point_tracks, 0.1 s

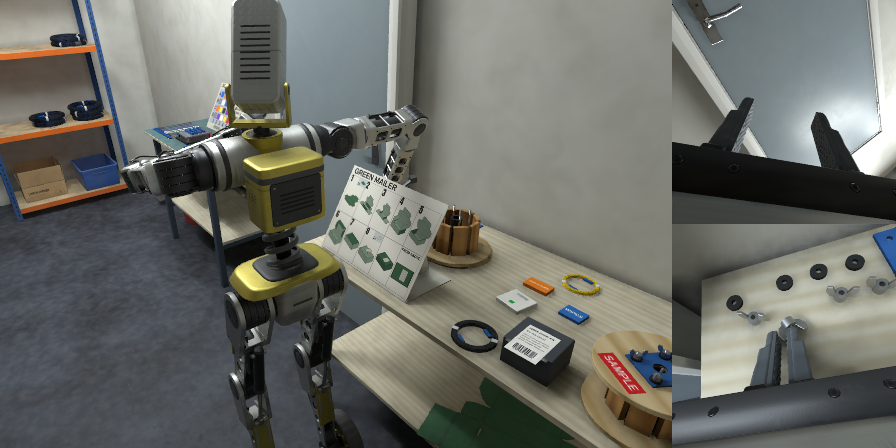R 311 -53 1839, 62 38 68, 58 36 -73, 9. L -218 -345 1597, 44 -42 79, -75 -66 7, 62. Base. Camera 1620, -2 -89 -46
0: (398.8, 196.2, 1.757)
1: (412.5, 208.0, 1.850)
2: (417.7, 210.5, 1.829)
10: (249.6, 130.3, 1.502)
11: (261.5, 113.0, 1.600)
12: (279.5, 128.8, 1.594)
base: (0.000, 0.000, 0.000)

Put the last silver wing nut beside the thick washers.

0: (398.9, 195.1, 1.755)
1: (412.8, 207.1, 1.847)
2: (417.5, 209.3, 1.828)
